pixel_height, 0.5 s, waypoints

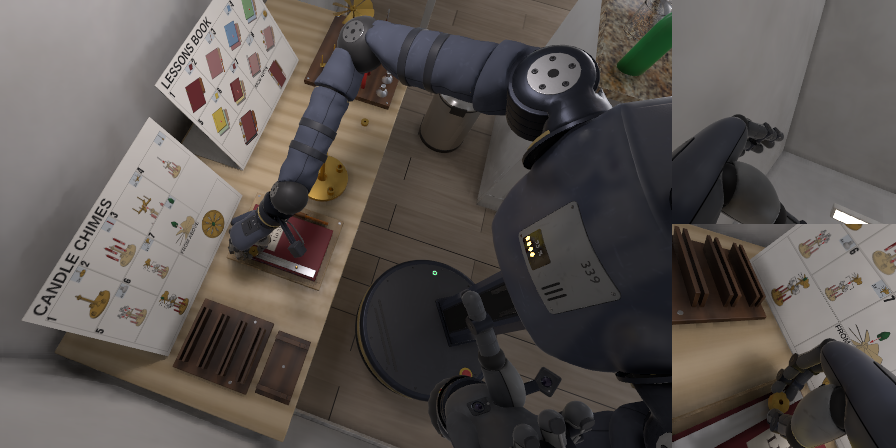R -147 844 262, 0 100 0, -93 0 -36, 14, tips 15 33 123, 24 62 124, 6 62 124, -10 40 58, -22 41 53. L 144 278 12, -30 -70 65, -11 70 70, 96, tips 15 12 123, 21 -106 124, 4 -106 125, -13 -107 122, -28 -104 102. Camera 898, 5 93 37, 100 -6 0

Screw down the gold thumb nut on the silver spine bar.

R253250054499603500486t502518494i498491497m500493498r500503498l500501499 L509351620
